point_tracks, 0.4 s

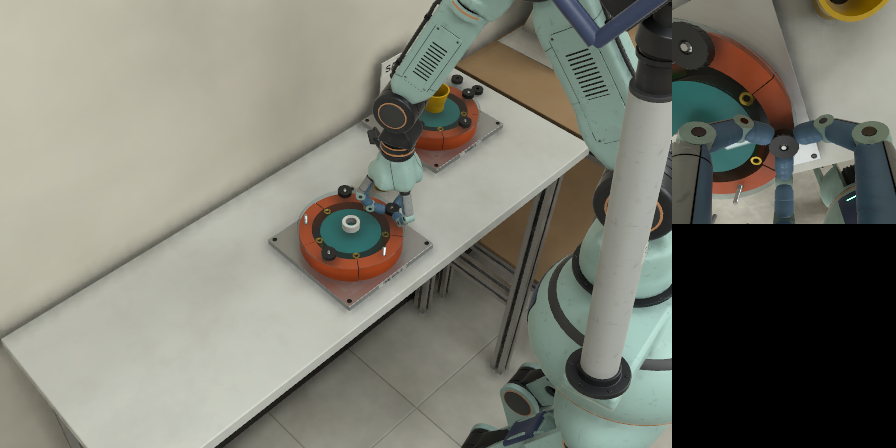R 102 -20 1466, -1 69 72, 99 8 -7, 21, tips 0 -19 132, 16 9 132, -15 9 132. Base. Camera 1932, 1 -69 -72
0: (395.0, 163.2, 1.380)
1: (379.8, 211.3, 1.468)
2: (402.1, 213.2, 1.465)
3: (0.000, -0.019, 0.132)
4: (0.016, 0.009, 0.132)
5: (-0.015, 0.009, 0.132)
base: (0.000, 0.000, 0.000)

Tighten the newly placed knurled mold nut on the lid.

0: (395.0, 163.1, 1.379)
1: (380.3, 211.3, 1.467)
2: (401.7, 213.1, 1.464)
5: (-0.016, 0.009, 0.132)
